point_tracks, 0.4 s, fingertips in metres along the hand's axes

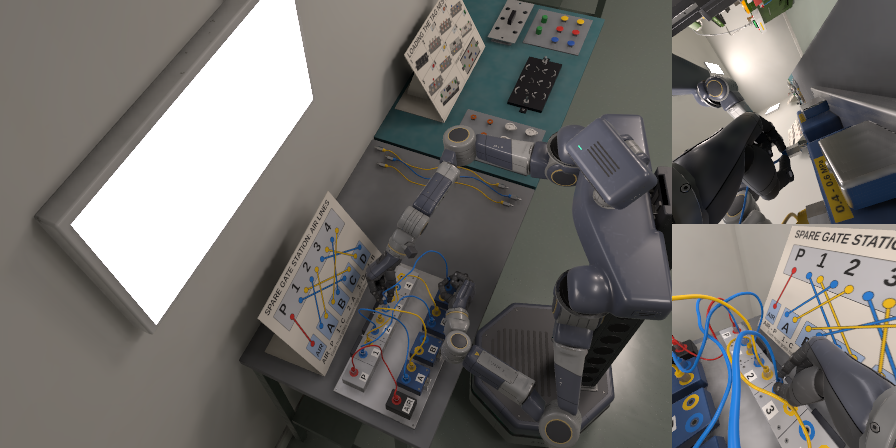R 134 209 1700, 18 91 37, -98 18 3, 0, tips 15 35 125, 17 56 126, 6 44 66, -10 42 59, -21 41 53. L 314 147 1721, -45 -58 68, -85 51 -13, 0, tips 17 -35 107, 19 -55 108, 6 -45 63, -10 -43 56, -22 -42 50. Base. Camera 1633, -11 -55 -83
0: (376.4, 259.8, 1.655)
1: (386.7, 297.4, 1.700)
2: (379.6, 298.7, 1.700)
3 thumb: (0.015, 0.035, 0.125)
4 index: (0.017, 0.056, 0.126)
5 middle: (0.006, 0.044, 0.066)
6 ring: (-0.010, 0.042, 0.059)
7 little: (-0.021, 0.041, 0.053)
10: (471.7, 303.5, 1.640)
11: (443.2, 276.9, 1.720)
12: (449.0, 273.3, 1.723)
13 thumb: (0.017, -0.035, 0.107)
14 index: (0.019, -0.055, 0.108)
15 middle: (0.006, -0.045, 0.063)
16 ring: (-0.010, -0.043, 0.056)
17 little: (-0.022, -0.042, 0.050)
base: (0.000, 0.000, 0.000)

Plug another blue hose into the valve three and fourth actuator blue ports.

0: (376.4, 261.4, 1.660)
1: (387.0, 298.5, 1.705)
2: (379.9, 299.8, 1.706)
3 thumb: (0.016, 0.043, 0.123)
4 index: (0.018, 0.048, 0.123)
10: (471.2, 304.5, 1.645)
11: (442.8, 278.0, 1.725)
12: (448.6, 274.3, 1.728)
13 thumb: (0.018, -0.042, 0.103)
14 index: (0.020, -0.048, 0.105)
16 ring: (-0.011, -0.042, 0.056)
